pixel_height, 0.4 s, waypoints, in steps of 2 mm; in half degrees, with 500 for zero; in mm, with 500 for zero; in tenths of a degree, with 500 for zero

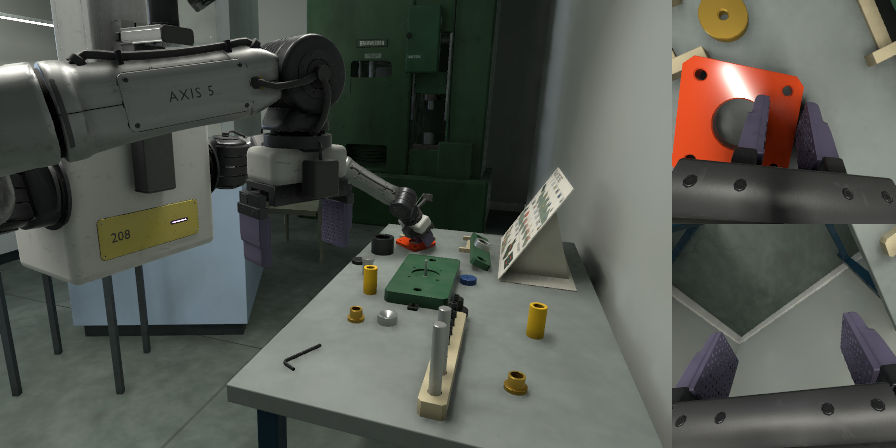R -38 150 485, 0 100 0, 75 0 66, 94. L 297 435 1455, 51 78 38, 58 2 -82, 27. Base. Camera 1288, 0 26 97, 100 -1 0

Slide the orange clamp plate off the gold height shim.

R297242569500500500500 L423242422498499500473 B500500500
